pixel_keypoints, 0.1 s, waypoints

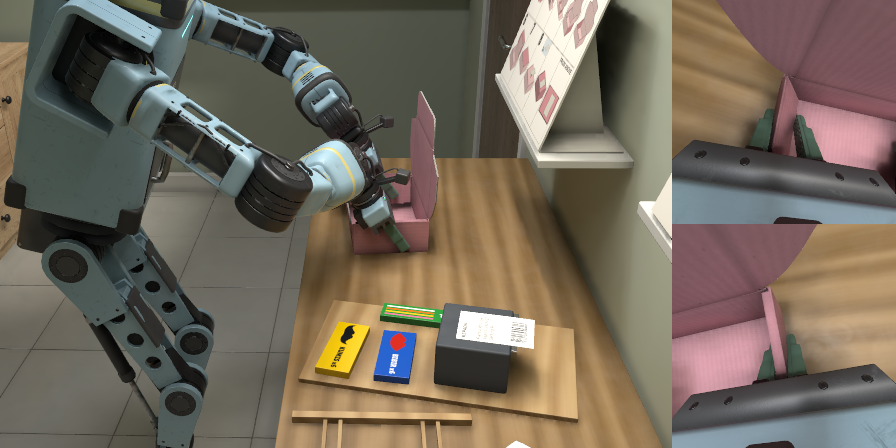R 134 38 1559, 56 72 41, 5 46 -89, 10. L 125 -78 1741, 59 70 40, 6 46 -89, 29. Base. Camera 770, -1 -89 -46

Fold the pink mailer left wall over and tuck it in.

R532473505565533503567540506 L524392503555456505553445501 B500500500
